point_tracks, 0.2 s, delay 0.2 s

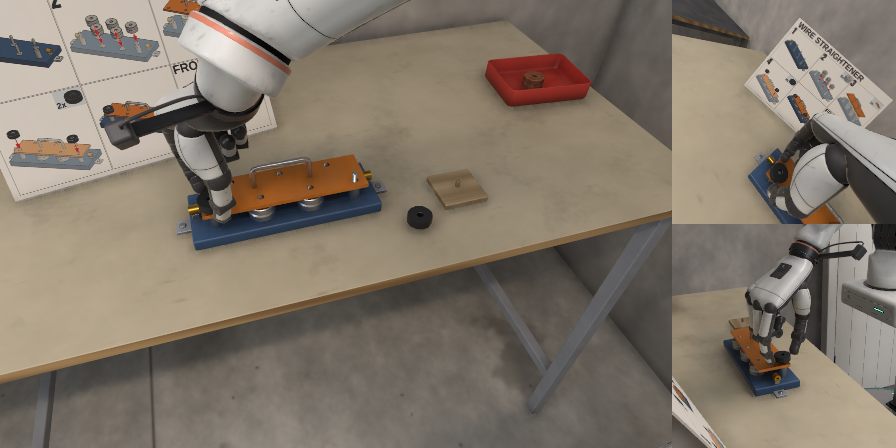R -165 -38 640, 1 69 72, -59 -58 56, 26, tips 21 34 176, 22 100 178, 9 62 105, -14 57 94, -30 55 85. Camera 507, 0 -70 -72
0: (188.0, 115.2, 0.554)
1: (216.3, 203.5, 0.627)
2: (200.8, 184.1, 0.653)
3: (0.021, 0.034, 0.176)
4: (0.022, 0.100, 0.178)
5: (0.009, 0.062, 0.105)
6: (-0.014, 0.057, 0.094)
7: (-0.030, 0.055, 0.085)

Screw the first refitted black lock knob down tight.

0: (188.2, 115.3, 0.554)
1: (212.1, 198.4, 0.634)
2: (204.8, 189.3, 0.646)
3: (0.021, 0.045, 0.176)
4: (0.022, 0.087, 0.178)
